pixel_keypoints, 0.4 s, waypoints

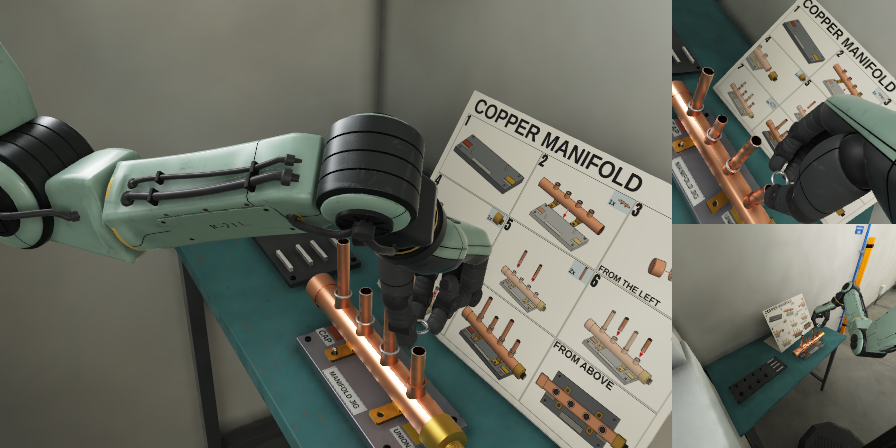R 82 98 733, -1 84 55, 61 -43 67, 15, tips 20 39 149, 31 73 150, 8 73 150, -13 50 74. Base. Camera 641, 0 -84 -54

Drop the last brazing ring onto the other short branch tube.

R588523516575677520587661507t500506498i500499500m500497499r500500500 B500500500
